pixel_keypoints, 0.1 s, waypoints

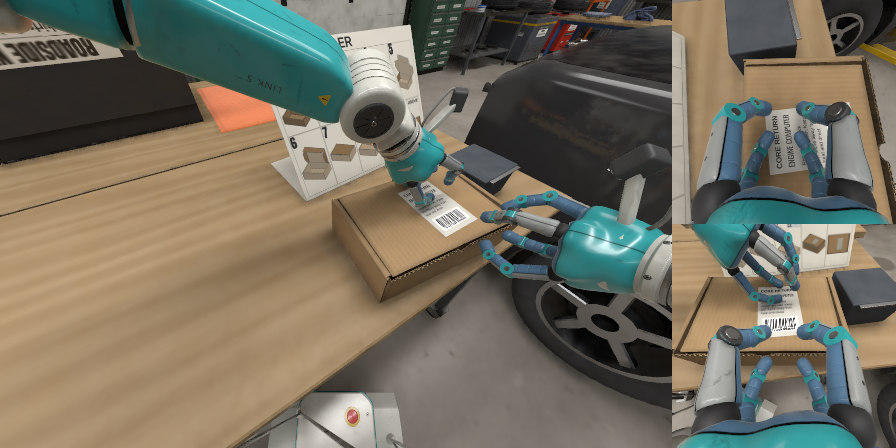R 224 4 305, -37 -24 90, 79 43 44, 45, tips 0 -27 123, 28 0 123, 0 31 122, -29 0 123. L 168 -75 397, 62 28 73, 76 1 -65, 39, tips 0 27 123, 26 0 123, 0 -26 123, -26 0 124. Base. Head 0 48. Camera 1149, 0 -67 -74

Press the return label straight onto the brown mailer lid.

R835555464671486479690515475t500500500i500500500m500497501r500500500 L568388492615439488577444499t500500500i500500500m500493502r492500502 B500500500 E500497
